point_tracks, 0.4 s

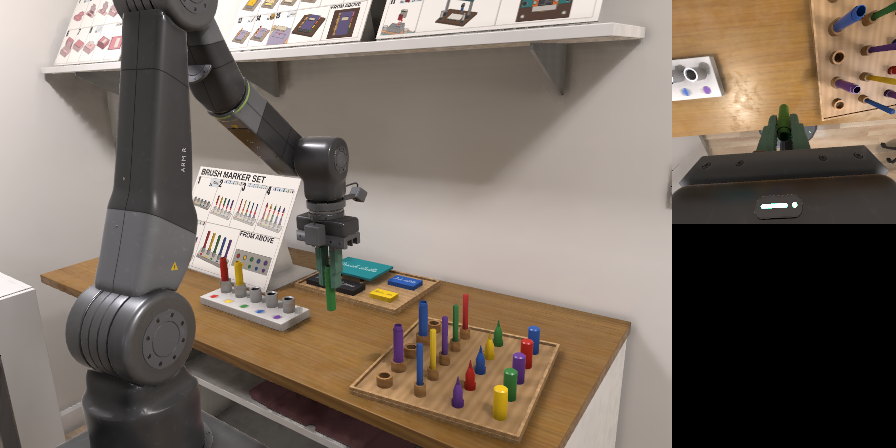R -11 102 1013, 5 96 27, 78 13 -61, 17. Base. Camera 529, -4 -96 -27
0: (325.7, 215.4, 0.981)
1: (321.4, 276.6, 1.024)
2: (337.0, 280.5, 1.001)
base: (0.000, 0.000, 0.000)

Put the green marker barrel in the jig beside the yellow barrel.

0: (294.3, 206.1, 1.060)
1: (292.3, 263.4, 1.102)
2: (303.9, 266.2, 1.083)
